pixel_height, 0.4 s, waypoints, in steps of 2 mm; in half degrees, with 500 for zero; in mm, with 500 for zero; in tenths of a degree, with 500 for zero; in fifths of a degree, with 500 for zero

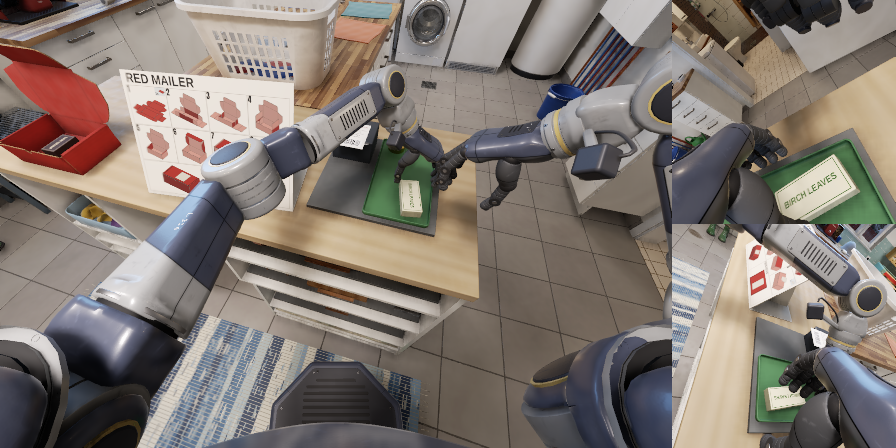R 222 317 293, 0 100 0, -75 0 66, 57, tips 15 11 124, 21 83 125, 4 83 125, -13 83 122, -28 86 109. L 197 438 446, 0 100 0, -100 0 10, 74, tips 15 -2 125, 21 -91 126, 4 -91 126, -12 -92 122, -28 -93 108. Base. Head 0 54. Camera 1429, 0 81 58, 100 0 0

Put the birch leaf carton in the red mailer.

R465191556500500500501t501501500i500500500m500501500l500499500 L409195467500500500501t500500500i500500500m500500500r500500500l500500500 B500500500
